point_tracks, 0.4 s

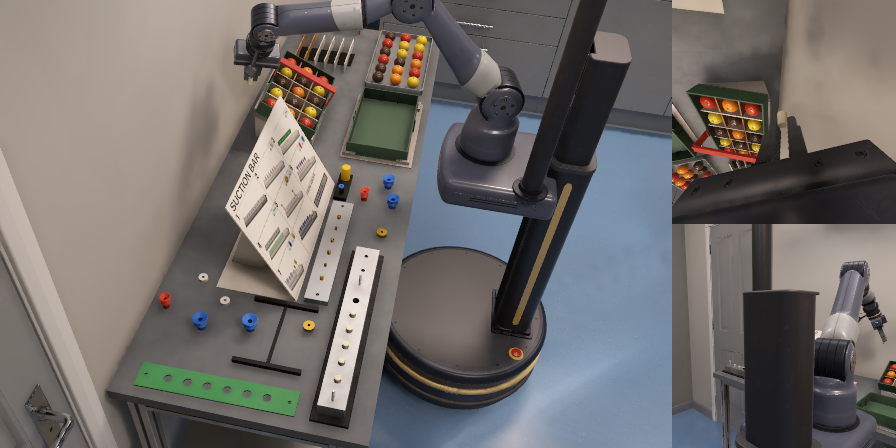R -224 -391 1755, -27 35 90, -96 -4 -28, 13. Base. Camera 1213, 5 -71 -71
0: (257.6, 47.5, 1.647)
1: (256.2, 75.0, 1.759)
2: (243.7, 73.8, 1.750)
base: (0.000, 0.000, 0.000)

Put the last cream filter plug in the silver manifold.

0: (270.3, 39.9, 1.561)
1: (267.0, 68.7, 1.673)
2: (256.4, 68.2, 1.665)
